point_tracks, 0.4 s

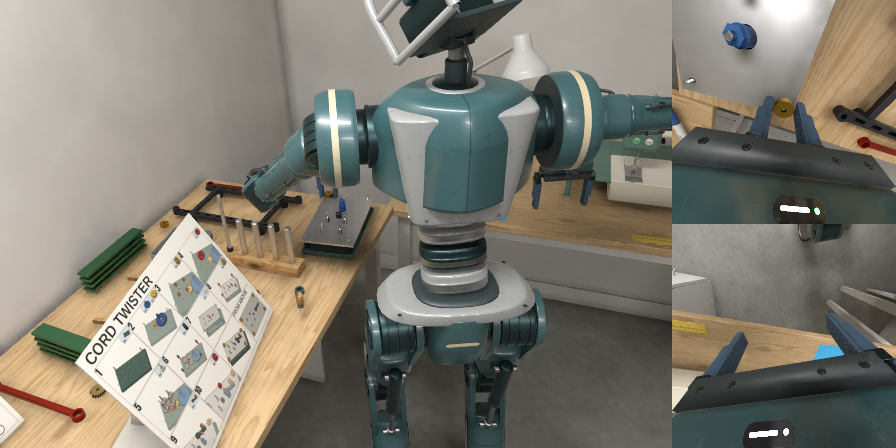R 561 -56 1391, 7 83 55, -100 8 2, 110. L -21 -90 1608, 8 83 55, -97 -5 23, 30. Base. Camera 869, -7 -83 -55
0: (566.3, 157.7, 1.324)
1: (584.8, 198.6, 1.389)
2: (532.8, 202.6, 1.392)
10: (323.8, 154.7, 1.542)
11: (319.4, 191.6, 1.613)
12: (336.0, 192.3, 1.602)
base: (0.000, 0.000, 0.000)

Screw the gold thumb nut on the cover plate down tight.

10: (323.8, 154.6, 1.542)
11: (320.7, 191.6, 1.613)
12: (334.8, 192.2, 1.603)
